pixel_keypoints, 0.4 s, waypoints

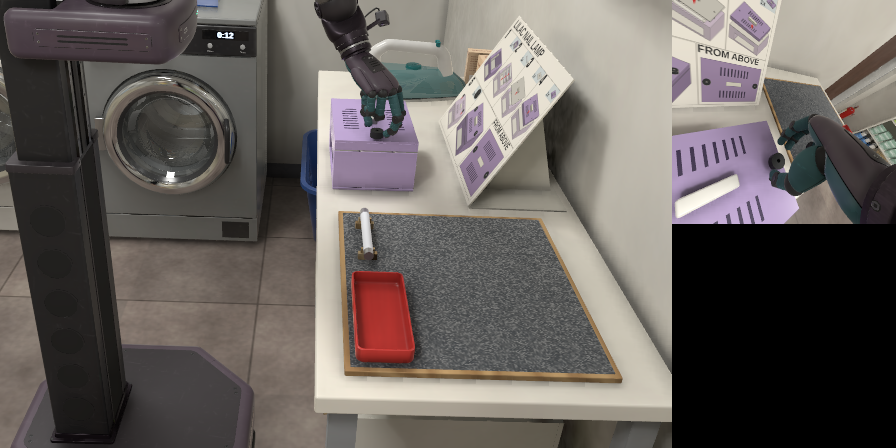R 82 -188 1424, -4 86 51, 70 39 -60, 39, tips 15 20 124, 24 74 126, 6 74 126, -10 40 66, -21 39 60. Base. Camera 685, 5 -86 -50

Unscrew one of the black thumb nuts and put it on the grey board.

R545260502543344504536359498t500500500i500500500m500500500r500500500l500500500 B500500500
